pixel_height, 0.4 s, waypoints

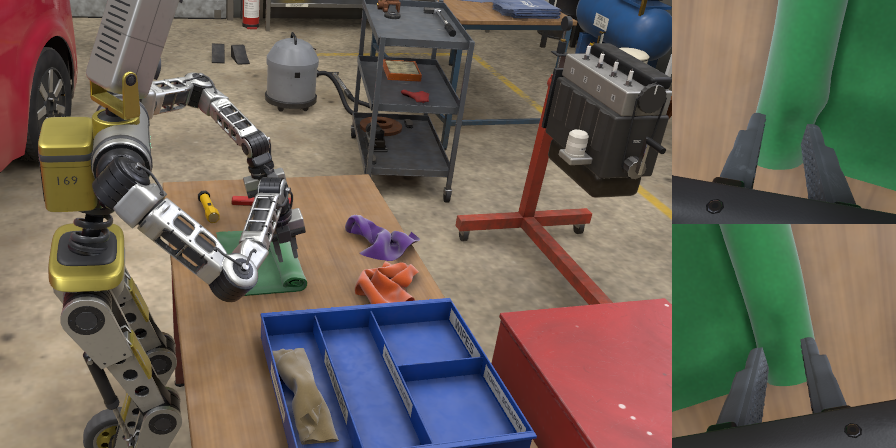R -46 1047 1694, 20 96 19, 94 -24 23, 28. L -95 1046 1897, 27 96 -7, -94 25 -22, 31. Base. Camera 1130, 4 49 87, 100 -7 0

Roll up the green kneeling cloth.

R294254081493500529504 L279214082492500530503 B500500500
